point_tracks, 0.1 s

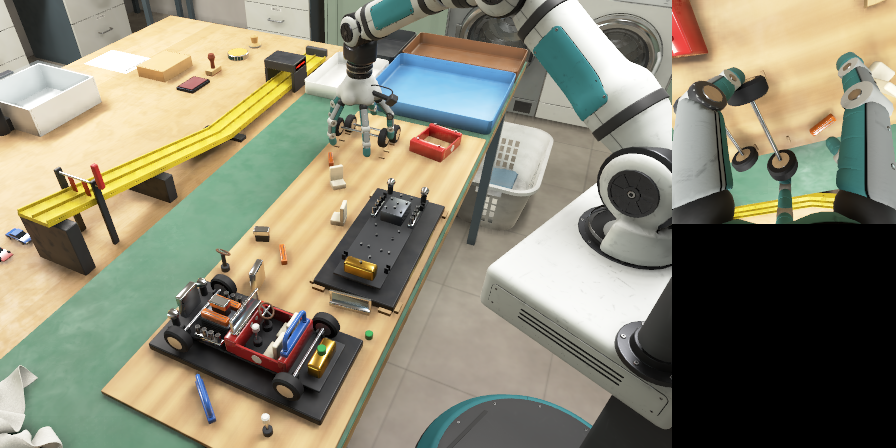R 54 -227 1275, 0 76 65, -99 -8 10, 138, tips 0 -79 148, 91 -29 144, 40 55 150, -47 69 146, -100 -32 140. Base. Camera 730, 0 -76 -65
0: (358.1, 84.9, 1.197)
1: (389.0, 132.5, 1.267)
2: (325.2, 128.6, 1.283)
3: (0.000, -0.079, 0.148)
4: (0.091, -0.029, 0.144)
5: (0.040, 0.055, 0.150)
6: (-0.047, 0.069, 0.146)
7: (-0.100, -0.032, 0.140)
base: (0.000, 0.000, 0.000)

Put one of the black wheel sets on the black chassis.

0: (360.9, 73.0, 1.162)
1: (389.4, 122.4, 1.232)
2: (330.0, 118.9, 1.247)
3: (0.000, -0.068, 0.149)
4: (0.090, -0.029, 0.145)
6: (-0.040, 0.052, 0.150)
